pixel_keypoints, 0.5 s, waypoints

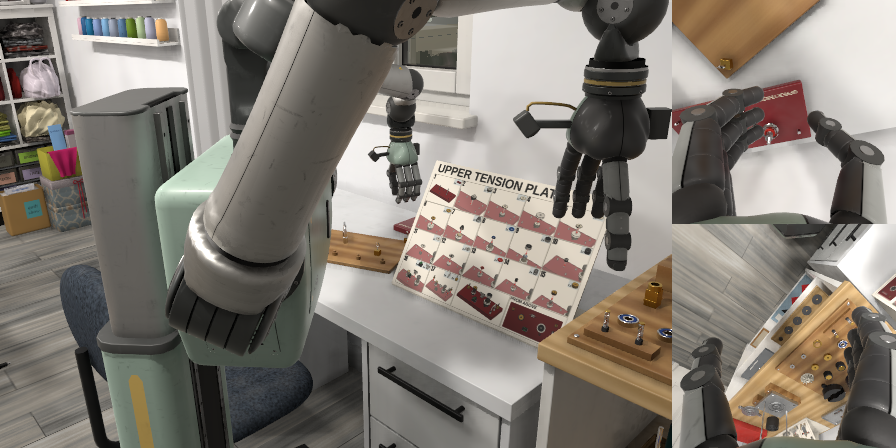R 290 4 674, 4 93 35, 11 -36 93, 126, tips 0 -75 145, 23 74 147, 0 74 147, -23 74 147. L 176 -84 1644, 4 93 36, -38 -32 87, 44, tips 0 34 145, 23 -29 147, 0 -28 147, -23 -29 147. Base. Camera 629, -4 -93 -35

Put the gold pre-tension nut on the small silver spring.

R770344500778542500740471500 L547386495541448490556453501t500495499i500503499m500502499r500503499 B500500500
